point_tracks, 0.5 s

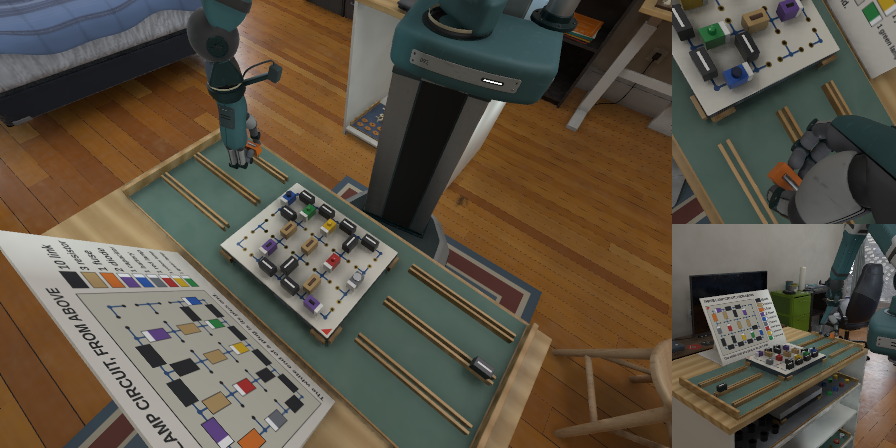R -176 -182 706, 18 -1 98, -34 94 7, 11, tips 18 51 120, 23 76 99, 5 78 104. Base. Camera 599, 5 -56 -83
0: (227.2, 124.1, 0.588)
1: (257.5, 133.5, 0.705)
2: (253.0, 147.0, 0.707)
3: (0.018, 0.051, 0.120)
4: (0.023, 0.076, 0.099)
5: (0.005, 0.078, 0.104)
base: (0.000, 0.000, 0.000)

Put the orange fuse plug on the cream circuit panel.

0: (253.4, 156.4, 0.544)
1: (269.2, 160.9, 0.663)
2: (268.2, 170.6, 0.664)
3: (0.019, 0.058, 0.116)
4: (0.022, 0.075, 0.099)
5: (0.005, 0.077, 0.104)
